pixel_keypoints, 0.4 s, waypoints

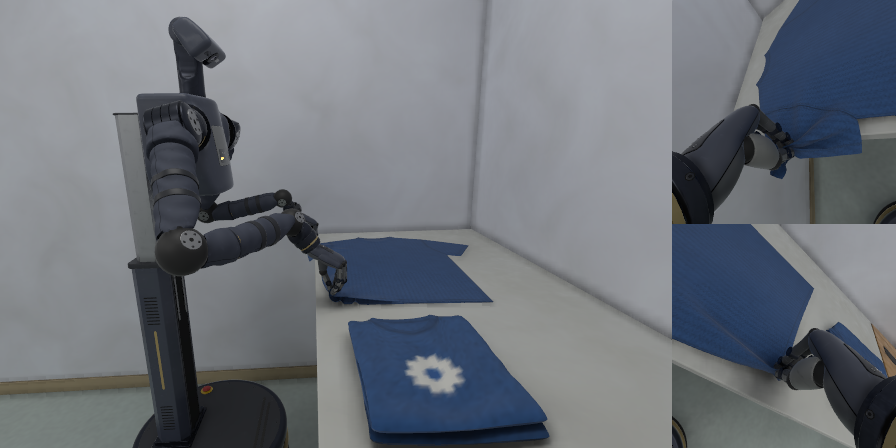R -10 179 987, 2 97 23, 100 -3 6, 0, tips 15 43 124, 22 52 126, 5 50 125, -12 47 122, -27 49 109. L -109 78 1471, 2 97 23, -86 13 -49, 0, tips 15 -36 125, 22 -51 126, 6 -52 126, -12 -47 122, -27 -49 110. Base. Camera 447, -2 -97 -23

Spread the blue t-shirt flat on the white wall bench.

R493532501489593501499593501t505537479i496476488m500489494r500500500l500500500 L466483501465526501469525500t505459478i497522489m499511494r500500500l500500500 B500500500
